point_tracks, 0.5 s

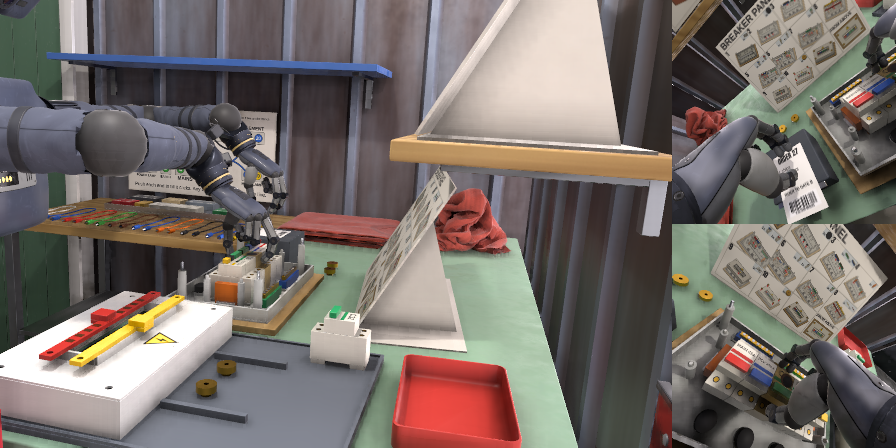R -171 57 1131, -5 98 19, 98 9 -20, 56, tips 15 12 124, 24 82 125, 7 82 125, -10 41 66, -21 39 60. L -168 -40 1349, -5 98 19, -98 -9 20, 25, tips 15 -27 124, 24 -67 125, 6 -67 126, -10 -40 66, -22 -39 59. Base. Camera 1192, 5 -98 -19
0: (248.6, 191.2, 1.107)
1: (229.0, 250.3, 1.138)
2: (265.7, 254.2, 1.123)
3: (0.015, 0.012, 0.124)
4: (0.024, 0.082, 0.125)
5: (0.007, 0.082, 0.125)
6: (-0.010, 0.041, 0.066)
7: (-0.021, 0.039, 0.060)
10: (264.1, 154.0, 1.326)
11: (253.2, 204.9, 1.354)
12: (271.8, 206.7, 1.345)
13: (0.015, -0.027, 0.124)
14: (0.024, -0.067, 0.125)
15: (0.006, -0.067, 0.126)
16: (-0.010, -0.040, 0.066)
17: (-0.022, -0.039, 0.059)
base: (0.000, 0.000, 0.000)

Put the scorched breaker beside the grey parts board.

0: (248.6, 193.5, 1.108)
1: (233.3, 253.0, 1.137)
2: (261.5, 256.0, 1.126)
3: (0.015, 0.024, 0.124)
4: (0.024, 0.070, 0.125)
5: (0.007, 0.070, 0.125)
10: (264.2, 154.0, 1.326)
11: (253.3, 205.0, 1.354)
12: (272.0, 206.7, 1.345)
13: (0.015, -0.026, 0.124)
15: (0.006, -0.066, 0.126)
17: (-0.021, -0.040, 0.059)
